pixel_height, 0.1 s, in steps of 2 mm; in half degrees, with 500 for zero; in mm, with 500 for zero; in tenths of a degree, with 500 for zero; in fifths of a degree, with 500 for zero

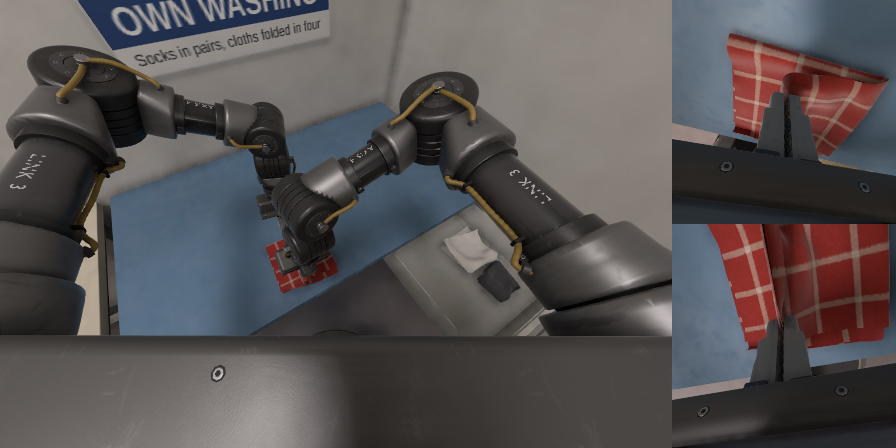R -95 546 227, -23 96 16, 88 13 46, 3. L -142 546 328, 0 95 -32, 90 14 42, 3. Base. Head 0 57. Camera 1415, 0 84 54, 100 0 0

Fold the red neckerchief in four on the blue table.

R294270421499500501503 L281237421499499501502 B500500500
